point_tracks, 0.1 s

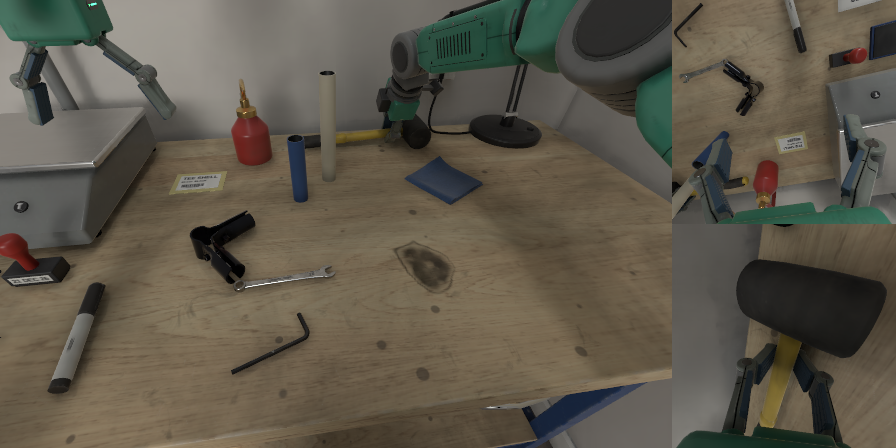R 127 -219 723, -8 37 93, 15 92 -35, 20. L -266 -123 353, 0 75 66, -99 8 -9, 116. Base. Head -7 41. Camera 1241, 0 -75 -66
0: (402.2, 93.2, 0.612)
1: (386.1, 124.7, 0.730)
2: (389.6, 138.4, 0.716)
10: (41.6, -11.8, 0.273)
11: (44.8, 120.9, 0.347)
12: (168.3, 115.2, 0.359)
base: (0.000, 0.000, 0.000)
head: (-0.122, 0.721)

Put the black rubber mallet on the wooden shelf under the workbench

0: (402.6, 89.3, 0.606)
1: (387.3, 124.9, 0.721)
2: (389.1, 131.9, 0.714)
10: (40.6, -11.9, 0.273)
11: (44.2, 121.0, 0.346)
12: (167.9, 115.2, 0.359)
